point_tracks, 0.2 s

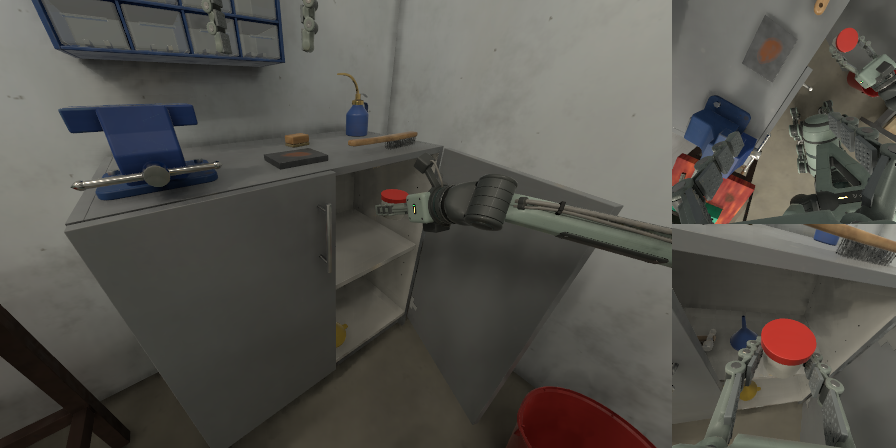R 136 -39 555, -31 -4 95, 94 -17 30, 54. L -103 -250 344, 0 87 50, 99 8 -15, 116. Camera 497, 0 -87 -50
0: (427.2, 204.8, 0.441)
1: (378.8, 208.8, 0.544)
2: (405.9, 204.0, 0.566)
10: (249.5, -70.7, 0.284)
11: (309.6, 50.5, 0.334)
12: (221.8, 52.7, 0.354)

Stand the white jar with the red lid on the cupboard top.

0: (434.7, 177.2, 0.411)
1: (382.0, 187.2, 0.513)
2: (407.5, 183.1, 0.535)
10: (249.4, -70.6, 0.284)
11: (309.5, 50.6, 0.334)
12: (221.8, 52.8, 0.354)
